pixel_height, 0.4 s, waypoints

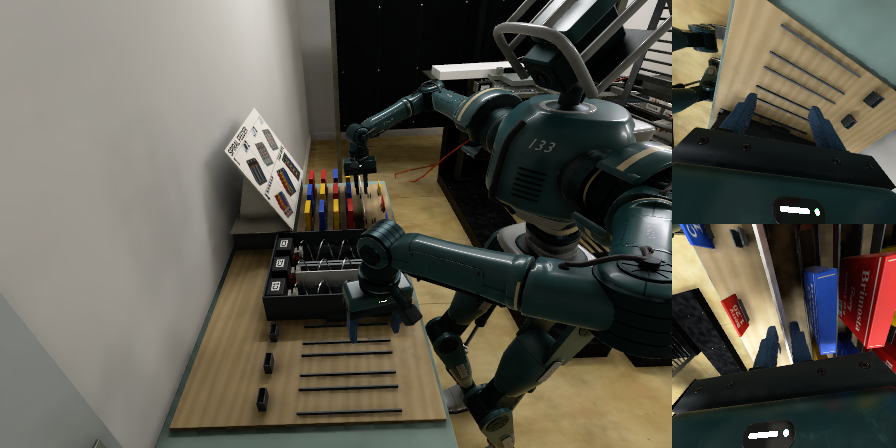R 63 598 1126, 6 100 0, -100 6 -1, 18. L 45 529 440, -4 100 5, -96 -3 -26, 72. Base. Camera 678, -3 55 84, 100 5 0

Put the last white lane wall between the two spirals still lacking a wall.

R361189080500500500482 L373329148502500501499 B500500500
